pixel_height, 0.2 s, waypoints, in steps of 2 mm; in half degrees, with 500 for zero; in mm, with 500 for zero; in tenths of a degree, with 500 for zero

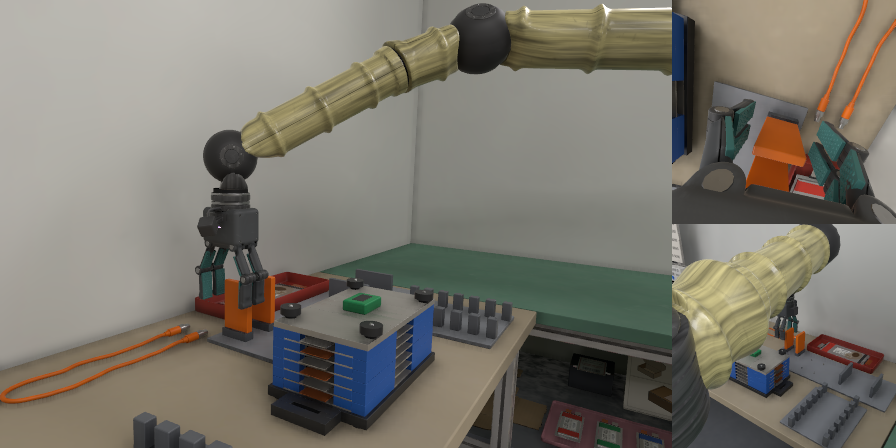R -171 220 750, 1 100 0, -84 1 54, 80. Base. Camera 1130, 0 13 99, 100 -3 0

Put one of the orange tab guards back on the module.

R231293455500499500466 B500500500
